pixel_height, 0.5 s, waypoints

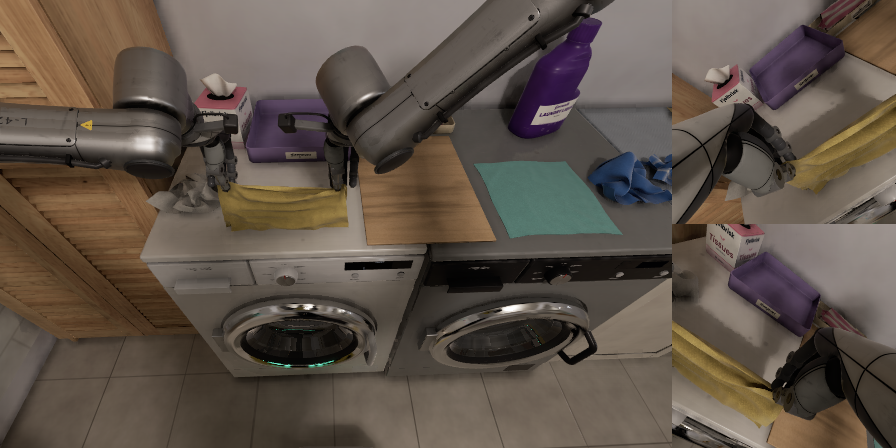R 5 409 455, 0 99 -15, 0 15 99, 0, tips 18 48 132, 25 57 134, 7 60 134, -11 55 132. L -207 409 454, 0 99 -15, 1 -15 -99, 0, tips 18 -47 132, 25 -61 135, 6 -60 134, -11 -56 131. Base. Head 0 49. Camera 548, 0 76 66, 100 0 0

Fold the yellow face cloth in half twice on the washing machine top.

R338194139493500500500t501512495i498492497m500495498r500501500 L221195138493501500500t501488495i498510496m500504498r500500500 B500500500
